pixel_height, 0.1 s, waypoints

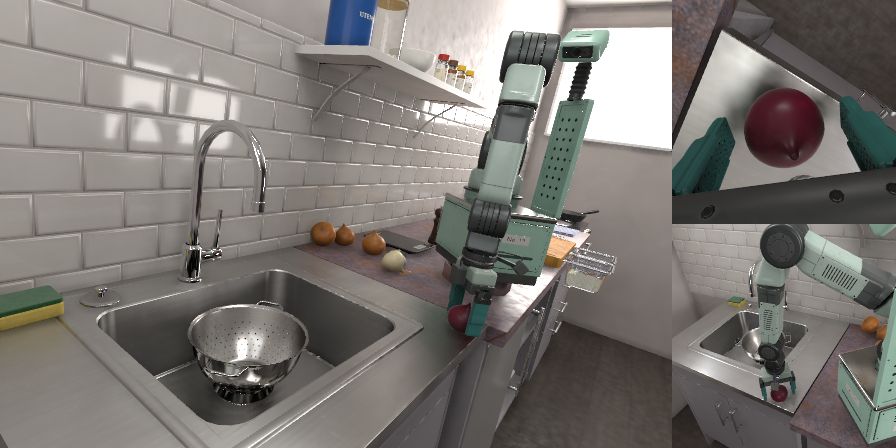R 332 349 790, 0 100 0, 9 0 -100, 94. Camera 547, 4 23 97, 99 -16 0

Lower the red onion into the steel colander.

R462317199500500500464
